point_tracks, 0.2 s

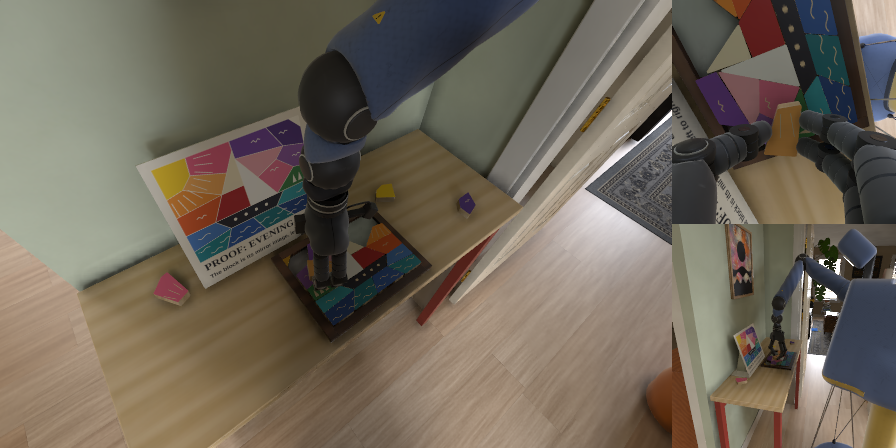R -25 78 631, -7 61 79, 24 78 -58, 26, tips 0 -24 176, 15 24 178, -15 24 178. Base. Camera 629, 7 -60 -80
0: (324.5, 225.8, 0.536)
1: (319.3, 253.7, 0.644)
2: (324.4, 274.0, 0.617)
3: (0.000, -0.024, 0.176)
4: (0.015, 0.024, 0.178)
5: (-0.015, 0.024, 0.178)
base: (0.000, 0.000, 0.000)

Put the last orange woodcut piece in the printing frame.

0: (340.5, 210.6, 0.558)
1: (333.2, 242.9, 0.661)
2: (339.1, 255.4, 0.644)
3: (0.000, -0.018, 0.174)
4: (0.015, 0.020, 0.177)
5: (-0.015, 0.018, 0.176)
